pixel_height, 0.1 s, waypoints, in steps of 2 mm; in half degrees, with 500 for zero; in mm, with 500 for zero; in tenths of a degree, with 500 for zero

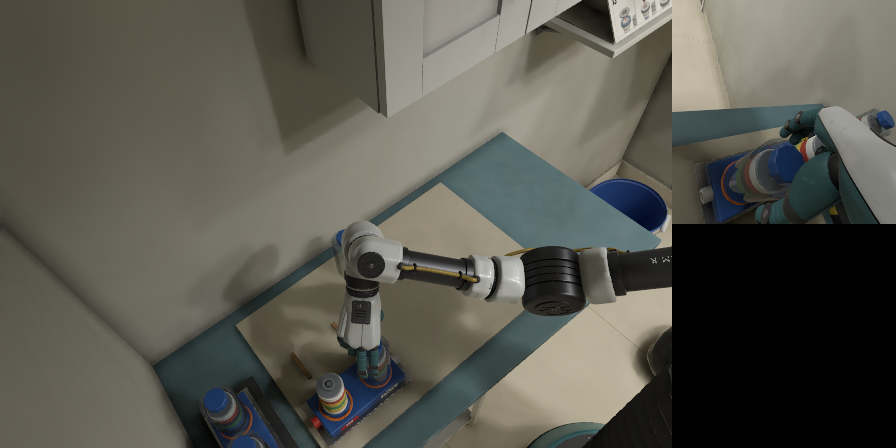R -40 935 400, 0 100 0, -15 0 -99, 80, tips 15 -1 124, 24 95 125, 7 94 125, -10 40 66, -21 39 59. Base. Camera 1965, -9 80 60, 99 12 0

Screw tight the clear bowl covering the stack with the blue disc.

R371347514500500500481t500512500i500488500m500488500r500500500l500500500 B500500500
